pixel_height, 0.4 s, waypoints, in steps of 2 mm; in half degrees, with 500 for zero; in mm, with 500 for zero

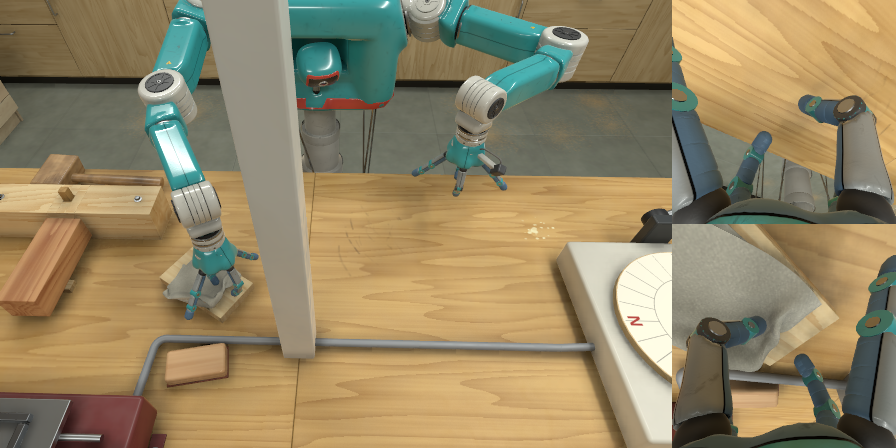R -229 744 475, 6 99 -14, 83 -13 -55, 39, tips 0 -29 123, 91 0 113, 0 23 123, -94 0 111. L 267 663 690, 1 100 0, -25 0 -97, 38, tips 0 26 123, 96 0 109, 0 -26 123, -95 0 110. Camera 1642, 0 76 65, 100 0 0

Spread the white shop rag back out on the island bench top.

R213266474501500501521t500493500i504500497m500514500r497500497 L456182490500500500501t500499500i499500500m500500500r498500498
